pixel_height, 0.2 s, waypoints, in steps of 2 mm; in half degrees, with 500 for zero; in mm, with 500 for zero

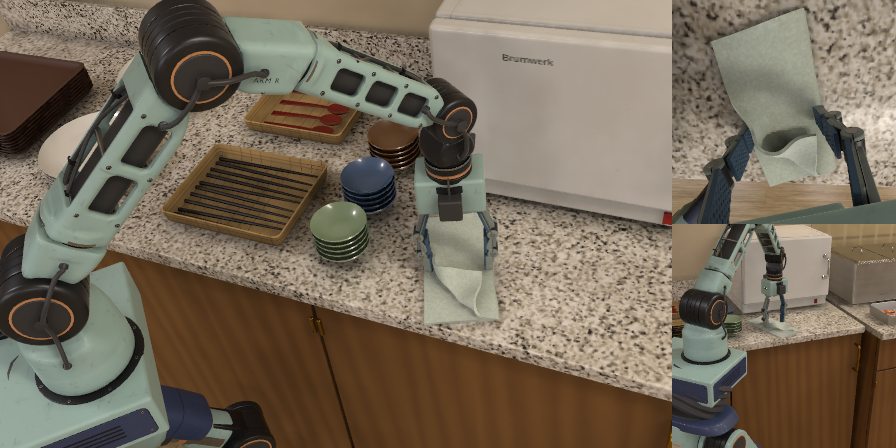R 46 880 810, 2 100 0, 99 -2 -11, 79. Camera 1734, -11 69 72, 99 16 0

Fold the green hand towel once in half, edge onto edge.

R452255429500501501500
